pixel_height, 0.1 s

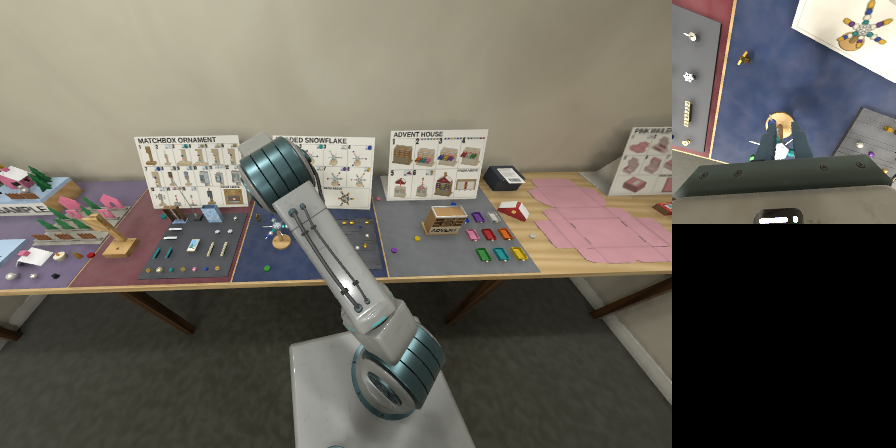R -223 590 584, 0 100 0, 89 0 45, 20. Base. Camera 712, 0 75 66, 100 0 0

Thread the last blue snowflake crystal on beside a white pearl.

R290210121500538500500 B500500500
